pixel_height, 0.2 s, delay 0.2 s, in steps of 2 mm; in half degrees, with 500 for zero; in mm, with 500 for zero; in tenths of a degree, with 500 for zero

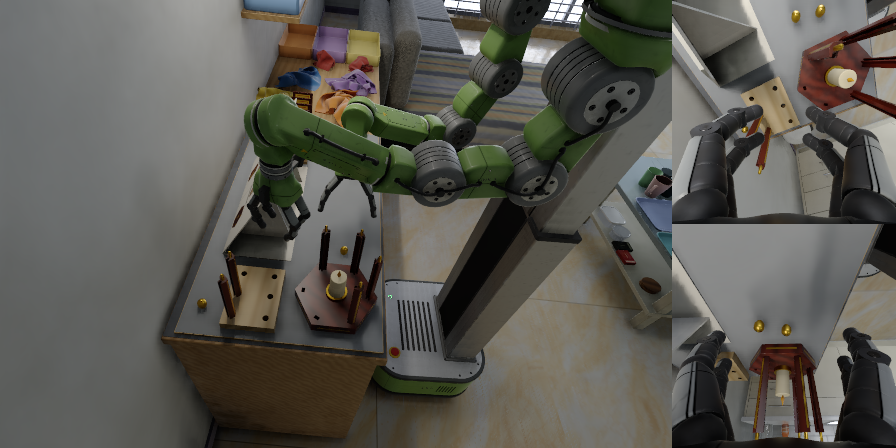R 91 719 720, -3 90 -42, 100 0 -7, 126, tips 19 -74 147, 18 74 147, -18 74 147, -18 -74 147. L -74 587 527, 1 100 1, 87 0 -49, 47, tips 18 31 147, 18 -31 146, -18 -31 146, -18 31 147. Base. Camera 1645, 6 74 67, 100 -8 0

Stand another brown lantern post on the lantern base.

R346207463500500500500i500500500m500500500r500499500 L245230524500467501499t500500500i500500500m500500500r500500500 B500500500
